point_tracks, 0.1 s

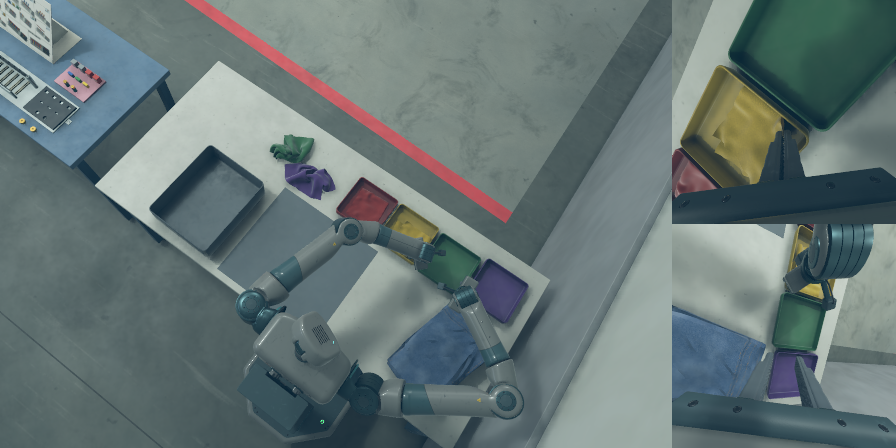R 472 253 1966, 15 2 99, 51 -86 -6, 40. L 336 135 2253, -4 9 100, 16 98 -9, 3. Base. Camera 2976, 5 -34 -94
0: (461.6, 292.6, 1.847)
1: (454.4, 295.8, 1.967)
2: (462.8, 282.4, 1.964)
10: (416.9, 252.9, 2.134)
11: (412.1, 256.4, 2.252)
12: (411.2, 251.3, 2.254)
base: (0.000, 0.000, 0.000)

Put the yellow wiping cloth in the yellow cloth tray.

10: (417.0, 252.2, 2.135)
11: (412.5, 258.1, 2.252)
12: (411.0, 249.7, 2.256)
base: (0.000, 0.000, -0.001)
